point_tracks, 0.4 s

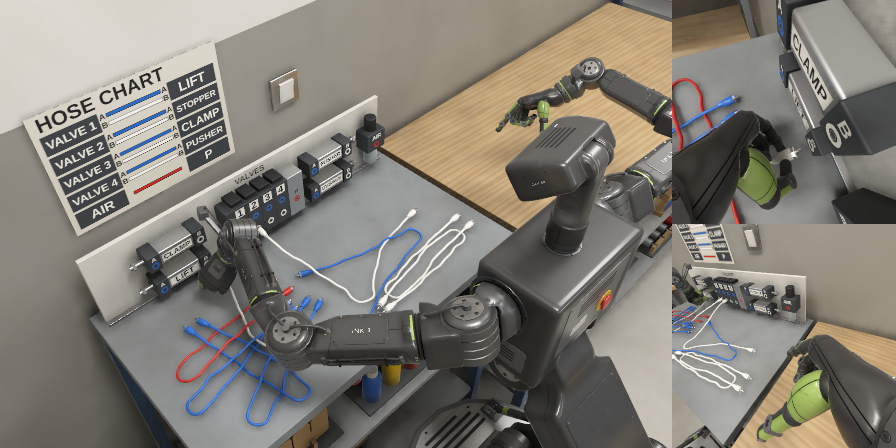R 477 -231 1562, -34 93 13, -84 -36 41, 72, tips 15 -12 123, 15 105 124, 6 44 74, -10 40 66, -21 39 59. L -285 122 1475, 0 17 99, 66 -74 12, 3, tips 18 -34 106, 18 -58 108, 7 -45 63, -10 -43 55, -22 -42 51. Base. Camera 1147, -4 -71 -70
0: (537.4, 88.8, 1.547)
1: (537.1, 138.9, 1.543)
2: (502.8, 128.3, 1.580)
3: (0.015, -0.012, 0.123)
4: (0.015, 0.105, 0.124)
5: (0.006, 0.044, 0.074)
6: (-0.010, 0.040, 0.066)
7: (-0.021, 0.039, 0.059)
10: (208.0, 268.7, 1.356)
11: (221.4, 269.7, 1.476)
12: (215.0, 276.7, 1.473)
13: (0.018, -0.034, 0.106)
14: (0.018, -0.058, 0.108)
15: (0.007, -0.045, 0.063)
16: (-0.010, -0.043, 0.055)
17: (-0.022, -0.042, 0.051)
base: (0.000, 0.000, 0.000)

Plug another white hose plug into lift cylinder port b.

0: (537.5, 88.8, 1.547)
1: (537.2, 138.9, 1.543)
2: (502.9, 128.3, 1.580)
4: (0.016, 0.106, 0.124)
5: (0.007, 0.043, 0.074)
6: (-0.010, 0.040, 0.067)
7: (-0.021, 0.039, 0.060)
10: (204.0, 265.9, 1.362)
11: (219.5, 269.5, 1.480)
12: (213.9, 275.7, 1.478)
13: (0.019, -0.038, 0.103)
14: (0.020, -0.050, 0.103)
15: (0.007, -0.045, 0.062)
16: (-0.010, -0.043, 0.056)
